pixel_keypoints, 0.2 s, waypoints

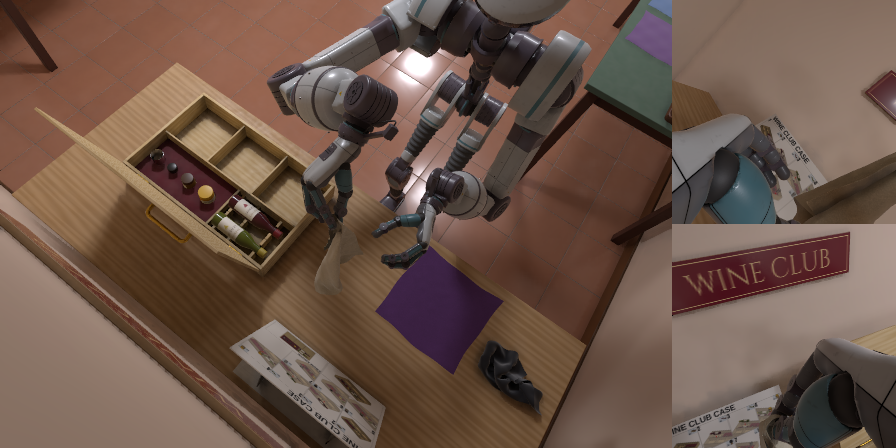R -5 -11 927, 14 87 47, -95 25 -19, 0, tips 21 50 153, 30 64 155, 6 61 152. L 126 57 1149, -95 31 -2, -30 -88 36, 50, tips 21 -23 153, 30 -93 155, 6 -94 154. Base. Camera 2197, 8 -40 -91

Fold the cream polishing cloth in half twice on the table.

R488412500501489500492493500t505537482i499472487m501492495 L588510497541516496549548499t500498500i500501499m500502500 B500500500
